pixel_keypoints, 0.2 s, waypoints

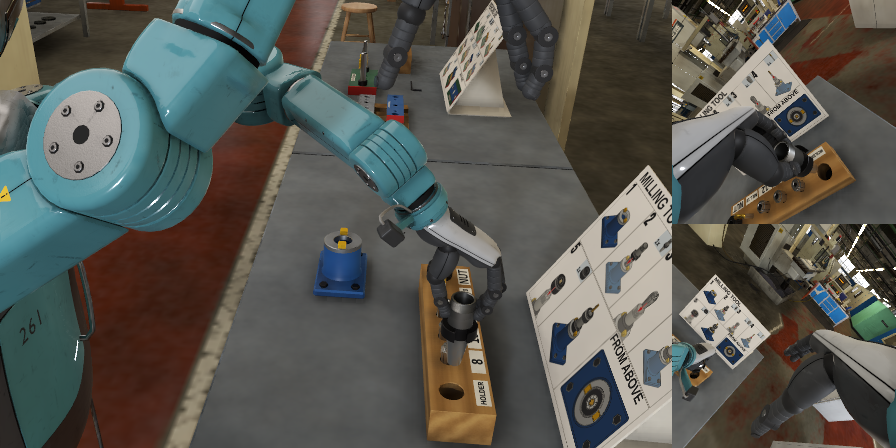R 100 -121 570, -3 88 48, 100 2 3, 96, tips 15 -12 123, 21 106 124, 4 106 125. L 158 106 871, -3 88 48, -100 -2 -3, 23, tips 15 -28 124, 20 -67 125, 4 -65 125. Base. Camera 691, 3 -88 -48

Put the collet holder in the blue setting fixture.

R637097501 L629490516607614515628615515t503472489i499520493m500509496 B500500500
